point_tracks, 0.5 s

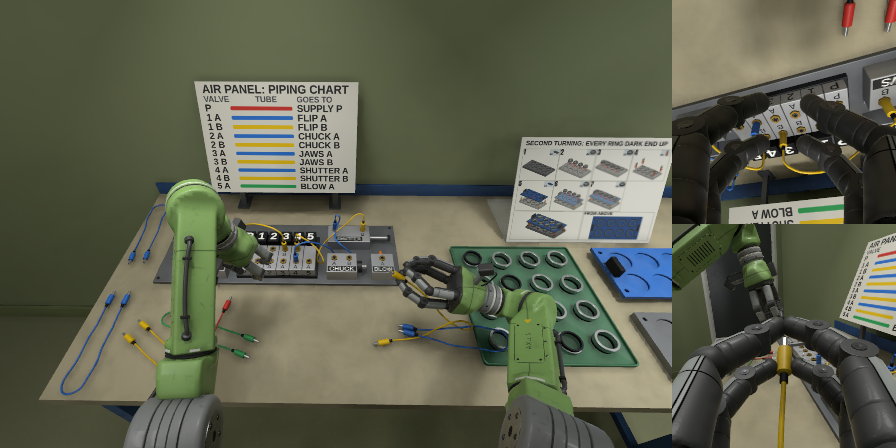R 144 101 657, -96 -29 5, 24 -69 68, 0, tips 18 -5 147, 18 6 148, -18 12 147, -18 -13 147. L -188 91 721, 10 45 89, -94 -25 24, 22, tips 18 19 146, 18 -19 147, -18 -19 146, -18 19 146. Base. Head 0 46. Camera 739, 0 -70 -72
0: (464.9, 290.9, 0.652)
1: (406.2, 277.2, 0.651)
2: (407.1, 269.2, 0.664)
3: (0.018, -0.005, 0.147)
4: (0.018, 0.006, 0.148)
5: (-0.018, 0.012, 0.147)
6: (-0.018, -0.013, 0.147)
10: (228.2, 242.5, 0.615)
11: (241.4, 261.7, 0.726)
12: (258.0, 266.9, 0.716)
13: (0.018, 0.019, 0.146)
14: (0.018, -0.019, 0.147)
15: (-0.018, -0.019, 0.146)
16: (-0.018, 0.019, 0.146)
base: (0.000, 0.000, 0.000)
head: (0.000, 0.798)

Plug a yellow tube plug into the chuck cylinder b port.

0: (457.9, 277.9, 0.623)
1: (403.3, 253.3, 0.602)
2: (404.8, 245.2, 0.616)
3: (0.018, 0.001, 0.144)
4: (0.018, -0.004, 0.143)
5: (-0.018, 0.003, 0.144)
6: (-0.018, -0.004, 0.144)
10: (228.3, 242.5, 0.615)
11: (241.4, 261.7, 0.726)
12: (258.1, 266.9, 0.716)
